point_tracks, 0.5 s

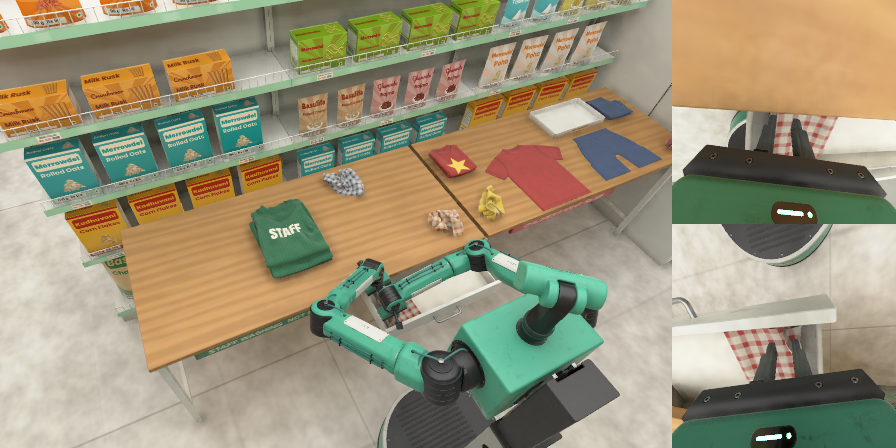R 236 382 1770, 17 52 84, -89 45 -10, 22. L 186 301 1834, 21 60 77, 88 -47 12, 22. Base. Camera 2359, 4 -63 -77
0: (390.6, 305.3, 1.669)
1: (396.7, 313.4, 1.772)
2: (387.8, 318.2, 1.768)
10: (374.6, 279.3, 1.741)
11: (382.9, 291.1, 1.836)
12: (374.4, 295.8, 1.831)
base: (0.000, 0.000, 0.000)

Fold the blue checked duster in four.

0: (404.8, 283.4, 1.623)
1: (406.5, 294.7, 1.728)
2: (395.3, 299.7, 1.715)
10: (387.7, 257.5, 1.698)
11: (392.0, 272.4, 1.794)
12: (381.1, 277.2, 1.781)
